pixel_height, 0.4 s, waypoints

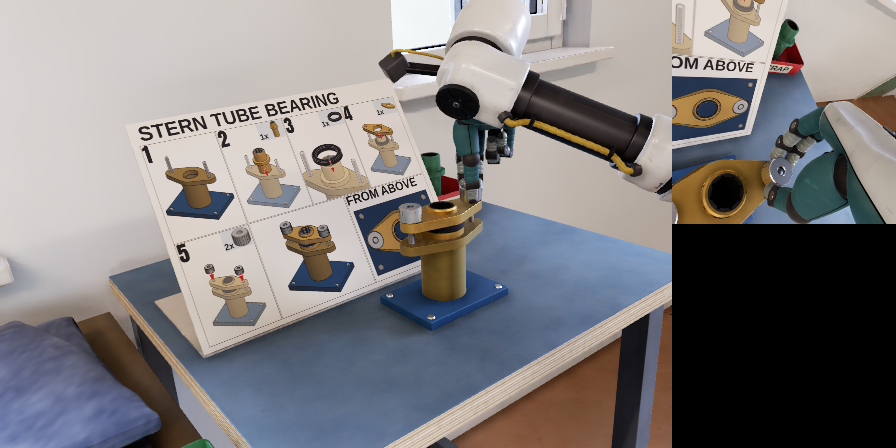R 156 239 747, -1 100 0, 19 0 98, 20, tips 15 28 124, 24 62 125, 6 62 125, -10 43 56, -22 42 51. Base. Camera 383, -3 34 94, 100 9 0

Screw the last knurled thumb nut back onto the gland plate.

R469187144499501499503t500498500i500502500m500502500r500500500l501499501 B500500500
